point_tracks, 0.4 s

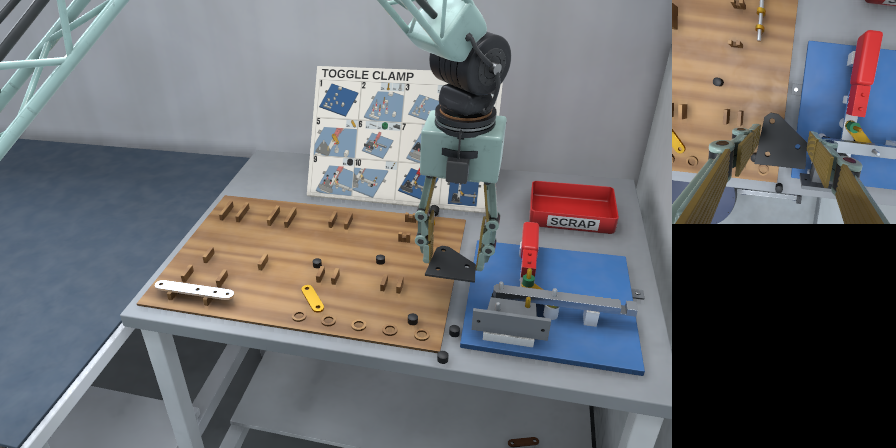R 204 46 1059, 5 83 56, 95 13 -27, 77. Base. Camera 744, -6 -83 -55
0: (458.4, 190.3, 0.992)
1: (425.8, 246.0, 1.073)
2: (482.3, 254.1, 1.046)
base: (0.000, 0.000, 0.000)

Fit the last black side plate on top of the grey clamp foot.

0: (505.9, 202.4, 0.947)
1: (472.0, 260.5, 1.026)
2: (526.5, 267.9, 1.002)
